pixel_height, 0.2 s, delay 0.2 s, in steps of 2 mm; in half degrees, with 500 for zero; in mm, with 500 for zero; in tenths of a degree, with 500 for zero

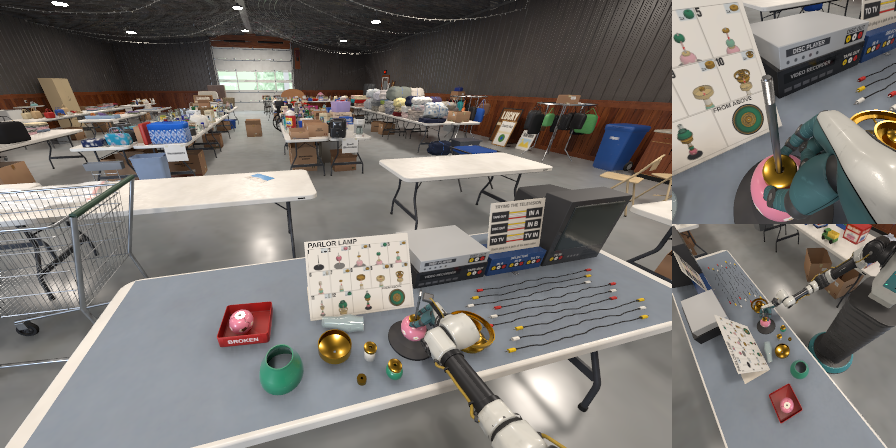R 269 682 603, -49 78 38, 60 -1 80, 24, tips 15 19 125, 15 72 126, 6 45 62, -10 42 56, -22 42 51. Base. Camera 1530, 0 47 88, 100 0 0

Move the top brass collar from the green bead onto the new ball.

R421316434500500500525t500483500i500518500m500499505r500499504l500499502 B500500500
